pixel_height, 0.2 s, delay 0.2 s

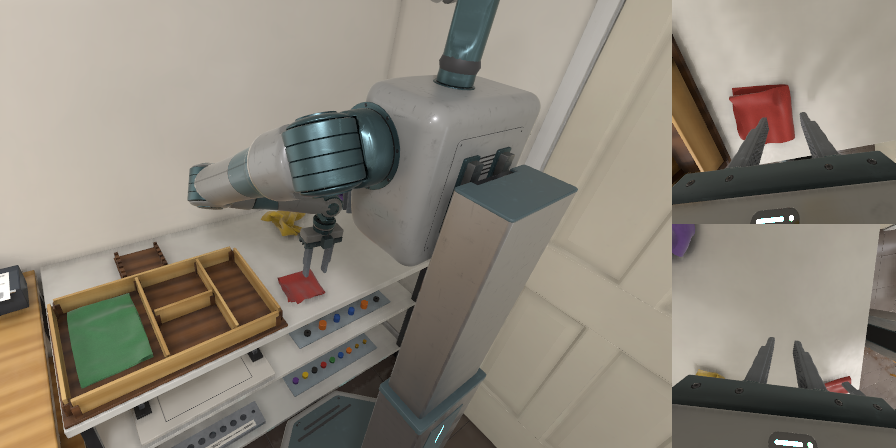R 138 747 1223, 3 97 -26, 29 -25 -92, 34. L 30 807 913, -5 100 -3, 86 6 50, 57. Base. Camera 855, 7 56 83, 99 -12 0

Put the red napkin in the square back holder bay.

R347207108 L311275027501501498504 B500500500
